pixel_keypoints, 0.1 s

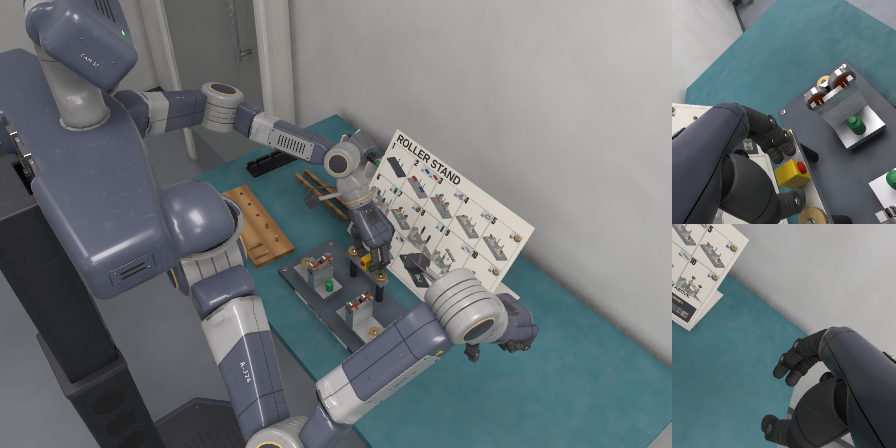R 226 181 890, 0 70 72, 79 -43 43, 37, tips 15 21 124, 24 73 125, 6 73 125, -10 40 66, -22 39 60. L 72 79 1335, 1 69 72, -61 -57 55, 32, tips 15 -23 124, 24 -70 125, 6 -71 125, -10 -40 62, -22 -40 55. Base. Camera 1130, 0 -70 -71

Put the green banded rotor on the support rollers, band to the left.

R665605500634694499662663501t500500500i500500500m501499500r500500500l500500500 L532496500522539501539562499t500501500i499499500m500500500r500500503l500500502 B500500500
